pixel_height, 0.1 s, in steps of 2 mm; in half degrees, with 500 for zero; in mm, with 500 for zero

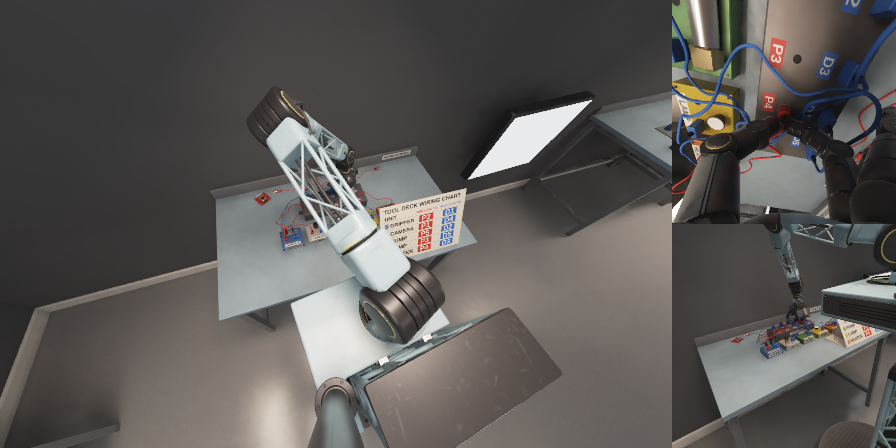R 68 941 784, 14 99 3, -45 4 89, 4, tips 0 -18 173, 30 122 160, 0 9 174, -30 122 159. Camera 1887, 0 85 53, 100 0 0

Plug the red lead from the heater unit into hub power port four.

R347191477500500500516t500495503i500504498m500512505r500502497
